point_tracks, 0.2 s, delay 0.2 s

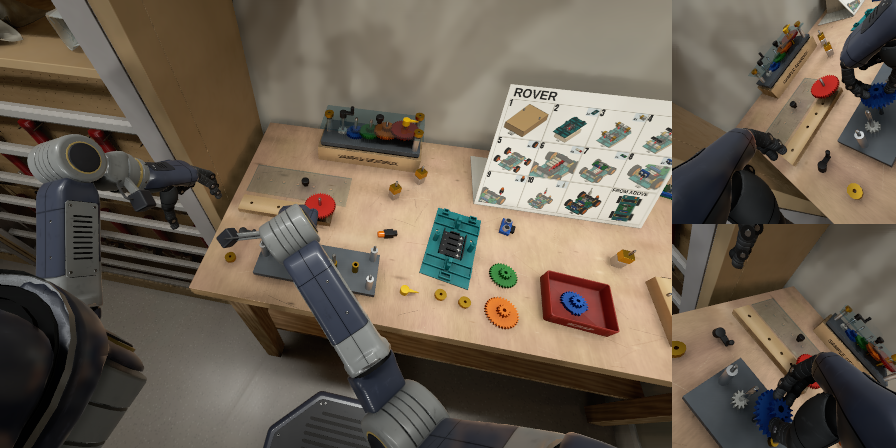R -91 41 686, 0 57 82, -10 -82 57, 17, tips 14 31 124, 24 64 125, 7 64 125, -10 43 56, -22 42 50. L -293 -35 659, 0 57 82, -60 65 -46, 90, tips 15 6 124, 24 -99 125, 7 -99 125, -10 -40 66, -21 -39 59. Base. Head 12 55. Camera 684, 0 -57 -82
0: (285.8, 208.1, 0.587)
1: (293.3, 249.4, 0.675)
2: (292.9, 234.7, 0.697)
3: (0.014, 0.031, 0.124)
4: (0.024, 0.064, 0.125)
5: (0.007, 0.064, 0.125)
6: (-0.010, 0.043, 0.056)
7: (-0.022, 0.042, 0.050)
10: (169.6, 164.4, 0.560)
11: (172.0, 223.4, 0.634)
12: (214.7, 190.1, 0.684)
13: (0.015, 0.006, 0.124)
14: (0.024, -0.099, 0.125)
15: (0.007, -0.099, 0.125)
16: (-0.010, -0.040, 0.066)
17: (-0.021, -0.039, 0.059)
base: (0.000, 0.000, 0.000)
head: (0.209, 0.961)

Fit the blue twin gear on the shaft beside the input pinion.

0: (286.1, 210.2, 0.594)
1: (293.3, 248.0, 0.686)
2: (293.2, 239.1, 0.699)
3: (0.016, 0.048, 0.118)
4: (0.023, 0.057, 0.123)
5: (0.006, 0.053, 0.121)
10: (169.6, 164.4, 0.560)
11: (171.9, 223.4, 0.634)
12: (214.7, 190.1, 0.684)
13: (0.015, 0.005, 0.124)
14: (0.024, -0.100, 0.125)
15: (0.007, -0.100, 0.125)
17: (-0.022, -0.039, 0.059)
head: (0.208, 0.959)
